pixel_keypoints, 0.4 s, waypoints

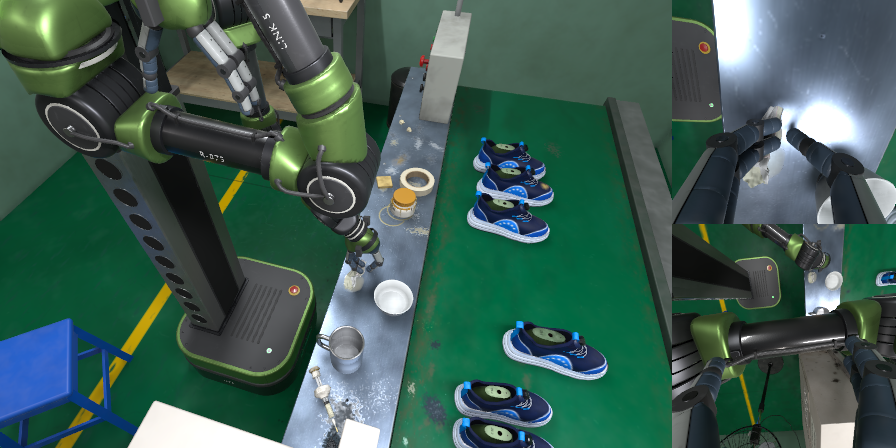R -182 -176 518, 1 64 77, 96 21 -19, 126, tips 0 -75 146, 12 74 147, -12 74 147. L 82 120 1090, 12 66 74, 95 14 -28, 5, tips 0 11 145, 12 -11 146, -12 -10 146. Camera 1680, -1 -64 -77

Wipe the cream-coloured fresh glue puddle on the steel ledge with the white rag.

R333153500 L524533490532575489521572492t500500500i500497502m500495502
